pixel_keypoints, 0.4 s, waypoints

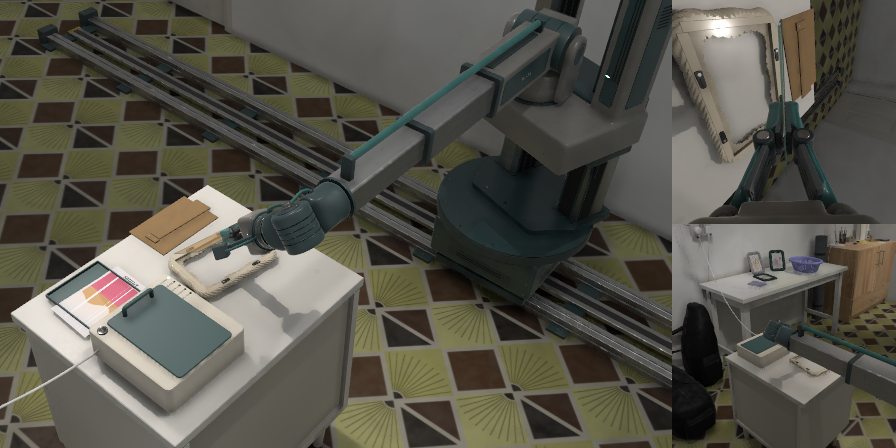R -197 21 1517, -59 6 80, -35 -92 -19, 1. Base. Camera 1128, 5 -75 -66

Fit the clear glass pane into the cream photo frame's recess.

R426515504395526504392515505 B500499500
